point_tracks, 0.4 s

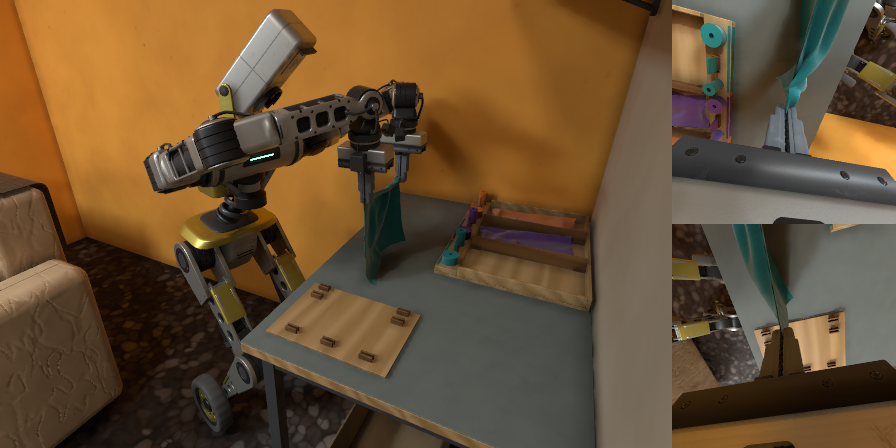R 69 -60 921, 6 87 48, 88 18 -44, 2. L 174 -125 1094, 2 91 42, -88 -18 44, 2. Base. Camera 1321, -1 -90 -44
0: (364.2, 144.6, 0.862)
1: (361.3, 195.6, 0.925)
2: (370.3, 197.1, 0.916)
10: (402.5, 131.0, 1.043)
11: (396.6, 175.6, 1.099)
12: (404.4, 176.7, 1.089)
base: (0.000, 0.000, 0.000)

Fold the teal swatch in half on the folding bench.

0: (372.6, 132.8, 0.842)
1: (380.4, 187.2, 0.893)
2: (388.8, 186.6, 0.883)
10: (410.4, 122.6, 1.023)
11: (413.8, 169.4, 1.067)
12: (421.2, 168.8, 1.057)
